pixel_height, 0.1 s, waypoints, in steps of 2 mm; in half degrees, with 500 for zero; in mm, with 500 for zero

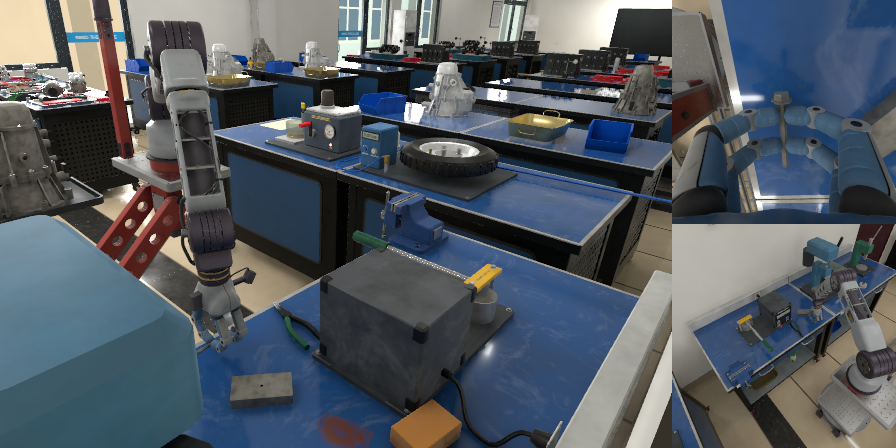R -220 605 747, 0 100 0, 73 0 -68, 2, tips 18 -10 130, 18 8 130, -18 9 130, -18 -9 130. Camera 1456, 1 41 91, 100 -2 0

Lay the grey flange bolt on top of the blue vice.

R220337431500500500498t500505497i500492495m500491495r500509495
